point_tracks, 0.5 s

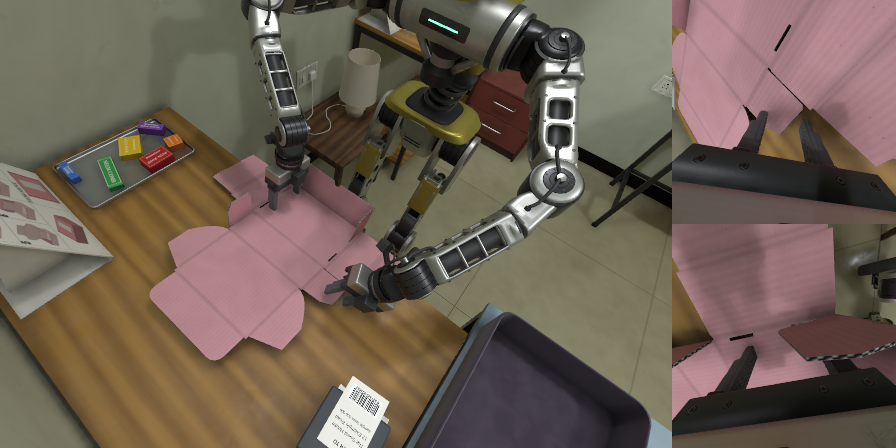R -136 -72 895, -18 63 75, 61 -53 59, 80. L 7 158 738, -63 30 72, 72 56 40, 45. Base. Camera 1500, 11 -57 -82
0: (287.7, 161.5, 0.805)
1: (270.9, 205.3, 0.865)
2: (296.9, 187.4, 0.924)
10: (377.4, 285.5, 0.652)
11: (348.5, 301.1, 0.752)
12: (327.4, 287.1, 0.725)
base: (0.000, 0.000, 0.000)

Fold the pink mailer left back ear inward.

0: (286.0, 165.8, 0.810)
1: (270.9, 208.5, 0.876)
2: (296.8, 189.5, 0.931)
10: (370.8, 281.6, 0.654)
11: (342.9, 297.9, 0.753)
12: (321.6, 283.7, 0.726)
